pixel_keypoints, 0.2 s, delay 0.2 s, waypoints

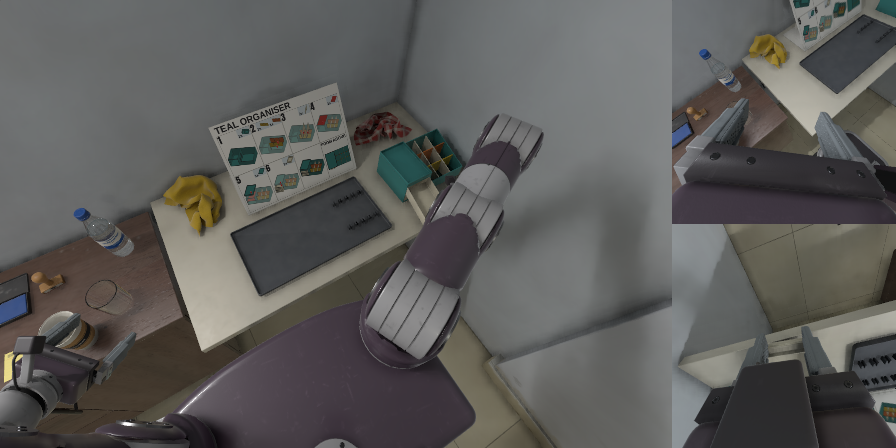R 334 6 1011, -7 39 92, -92 34 -22, 49. L -433 200 599, 4 -35 94, 93 37 10, 94. Base. Head -30 59. Camera 921, 0 -51 -86

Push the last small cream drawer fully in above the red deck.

R624469496616492494600502495 L209738500296675500235645500 B500500500
